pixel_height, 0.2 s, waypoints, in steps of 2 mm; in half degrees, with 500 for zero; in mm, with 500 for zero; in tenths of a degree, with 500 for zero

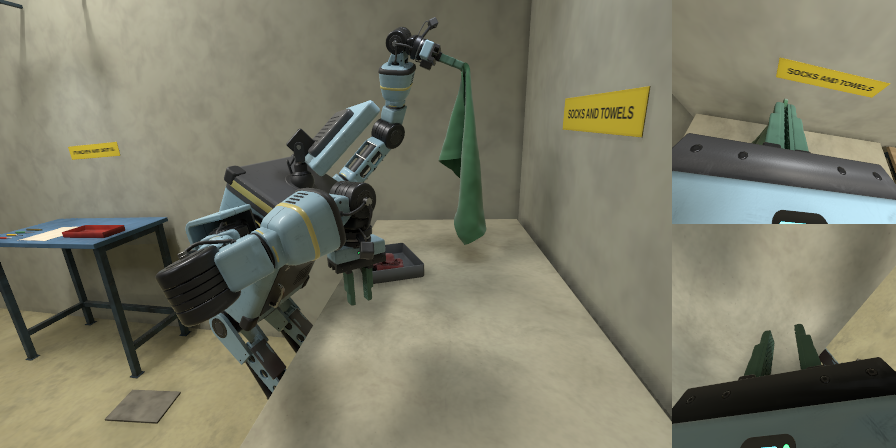R 18 345 636, 0 100 0, -91 0 -41, 28. L 400 -150 1143, 84 47 -27, -31 0 -95, 3. Base. Camera 1326, -3 28 96, 100 9 0

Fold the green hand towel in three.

L458064738500500500497 B500500500
